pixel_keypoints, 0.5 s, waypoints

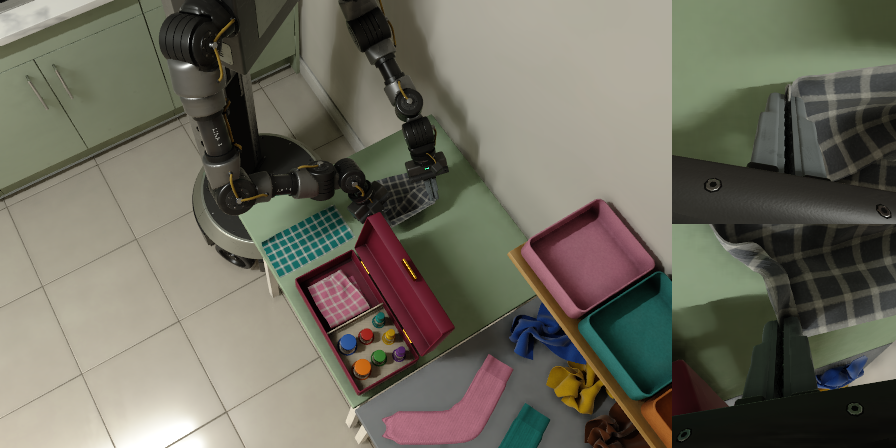R 137 -2 1845, 50 59 63, 71 -70 10, 3. L 280 -83 1889, 28 79 55, -95 29 8, 3. Base. Camera 1753, 3 -40 -91

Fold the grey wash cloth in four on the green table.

R527459500545499502548494501 L586401501593454501598453501 B500500500
